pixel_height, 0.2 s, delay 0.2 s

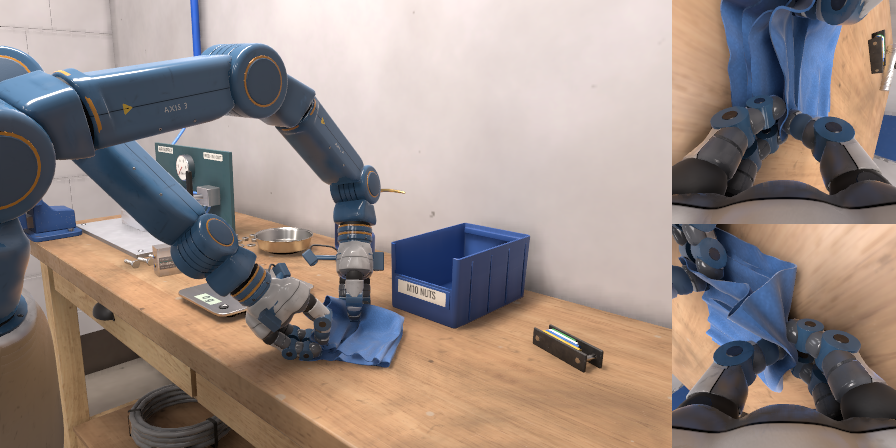R 29 354 874, -2 91 -42, 4 42 91, 0, tips 0 -7 111, 17 9 114, -17 9 114. L -32 357 775, 70 70 15, 72 -66 -23, 0, tips 0 9 113, 16 -8 115, -15 -7 114. Camera 385, 0 23 97, 100 0 0

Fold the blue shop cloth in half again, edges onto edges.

R353310031t500506496i498495497m502494496 L314335032499500500500t500499499i500501499m500499500
